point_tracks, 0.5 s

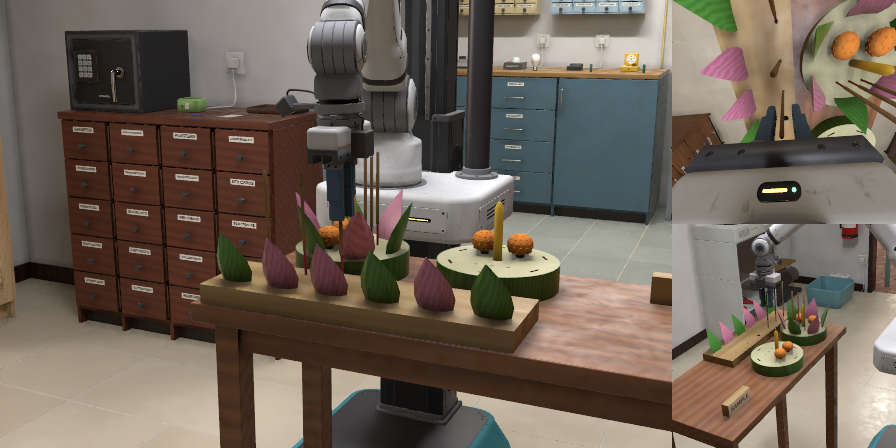R 8 -20 1198, 3 97 23, 44 -22 87, 22. Base. Camera 388, -1 -97 -23
0: (338.6, 123.8, 1.170)
1: (334.4, 212.1, 1.179)
2: (347.4, 206.0, 1.216)
base: (0.000, 0.000, 0.000)

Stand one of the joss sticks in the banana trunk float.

0: (338.6, 123.3, 1.170)
1: (337.7, 210.0, 1.189)
2: (343.9, 207.2, 1.206)
